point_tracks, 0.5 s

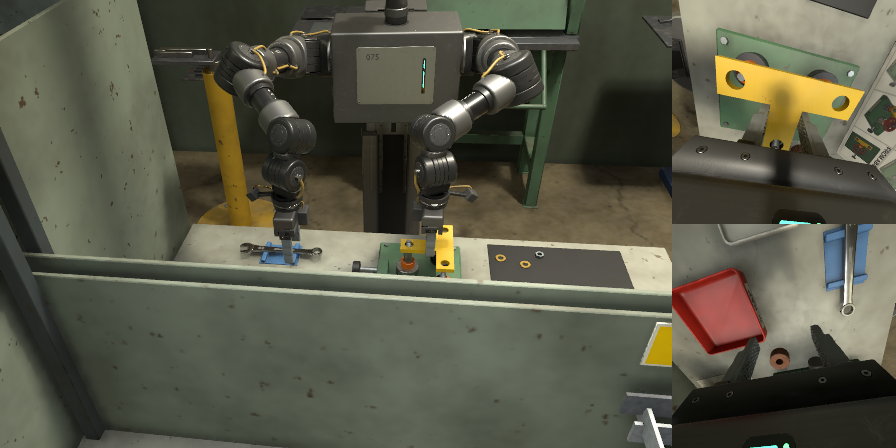R -102 54 1385, 4 80 60, 14 -60 79, 72. L 222 49 1389, 4 80 60, -14 60 -79, 40. Camera 1019, -4 -80 -60
0: (286.8, 204.2, 1.314)
1: (287.5, 258.7, 1.349)
2: (295.2, 234.0, 1.422)
10: (432.1, 201.8, 1.317)
11: (429.1, 251.7, 1.366)
12: (429.3, 235.8, 1.413)

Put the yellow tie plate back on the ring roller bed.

0: (286.7, 203.8, 1.314)
1: (287.4, 258.3, 1.349)
2: (295.1, 233.6, 1.422)
10: (431.4, 203.6, 1.321)
11: (428.6, 247.9, 1.385)
12: (428.7, 242.6, 1.401)
